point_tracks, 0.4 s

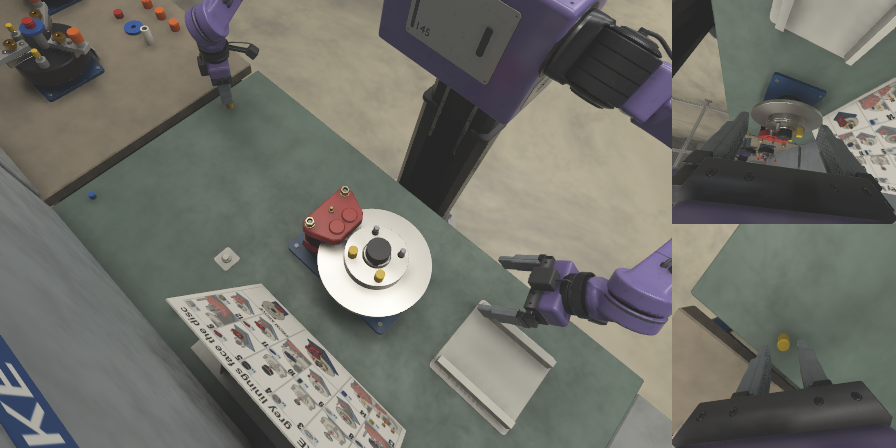R -289 -346 1081, -5 44 90, 25 87 -42, 38. L 287 111 728, -59 3 81, -51 76 -40, 94. Base. Camera 888, 5 -44 -90
0: (215.2, 54.8, 0.973)
1: (223.6, 83.6, 1.093)
2: (226.6, 99.9, 1.069)
10: (567.9, 292.6, 0.631)
11: (485.4, 312.7, 0.705)
12: (507.9, 259.8, 0.751)
base: (0.000, 0.000, 0.000)

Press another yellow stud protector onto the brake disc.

0: (216.8, 62.3, 0.993)
1: (225.1, 90.6, 1.111)
2: (227.7, 104.8, 1.090)
10: (567.8, 292.6, 0.631)
11: (485.3, 312.7, 0.705)
12: (507.8, 259.8, 0.751)
